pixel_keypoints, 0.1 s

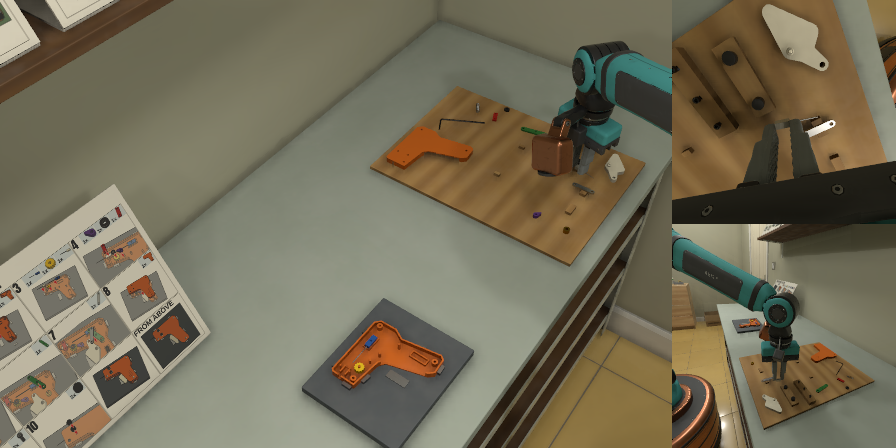R 467 -114 1484, 4 69 73, 60 56 -57, 14. Camera 1060, -4 -69 -73

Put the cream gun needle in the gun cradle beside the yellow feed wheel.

R752334498734402497745413499
